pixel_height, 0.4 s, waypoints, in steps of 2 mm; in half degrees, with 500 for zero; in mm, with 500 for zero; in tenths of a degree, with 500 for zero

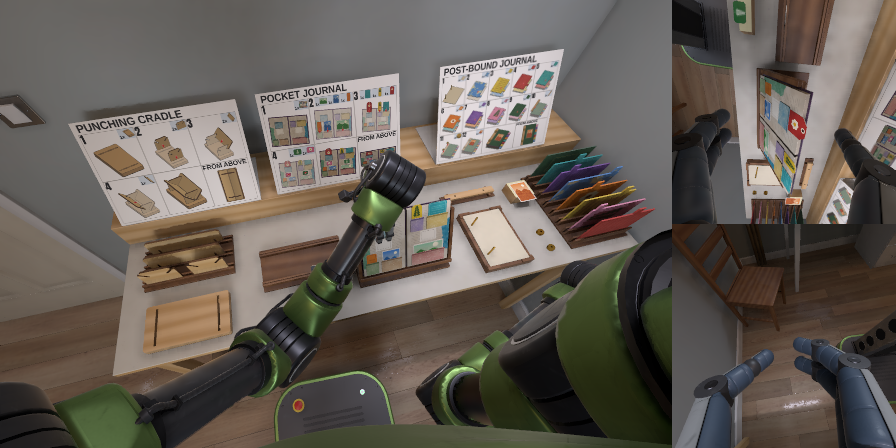R 587 706 64, 13 71 -69, -99 4 -15, 21, tips 0 -20 145, 12 18 147, -12 18 146. L 94 601 404, 6 100 6, -24 -4 97, 115, tips 0 66 146, 12 -66 148, -12 -66 148. Base. Camera 1704, 0 85 53, 100 0 0

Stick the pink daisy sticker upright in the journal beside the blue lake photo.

R616375499t500500500i500500500m500500500 L356233546497500503466t500482499i500518499m500517499 B500500500
